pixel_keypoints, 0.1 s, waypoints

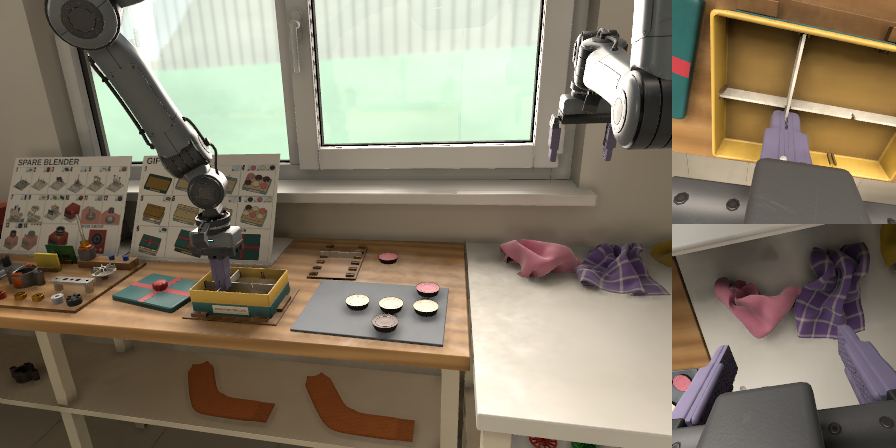R 514 -148 978, 10 87 48, 97 2 -23, 94. L -240 126 983, 6 94 33, 97 2 -24, 1. Base. Camera 488, -6 -94 -33

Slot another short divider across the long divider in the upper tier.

R750310500 L380511502391590503385589501 B500500500
